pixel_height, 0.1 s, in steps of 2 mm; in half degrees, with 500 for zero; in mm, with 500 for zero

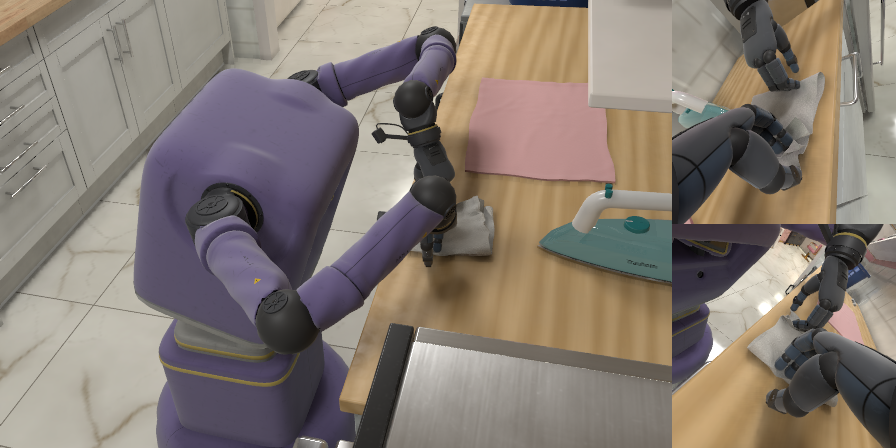R 119 813 972, -1 100 -5, 27 5 96, 27, tips 17 18 106, 26 61 107, 7 61 107. L 133 811 1120, -3 100 9, -47 -9 88, 28, tips 17 -18 105, 26 -62 106, 7 -62 106. Camera 1730, -4 61 79, 100 6 0

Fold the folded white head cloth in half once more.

R429253457499500501502t500500500i500502501m500502501 L426200460500500500501t500500500i500500500m500500500
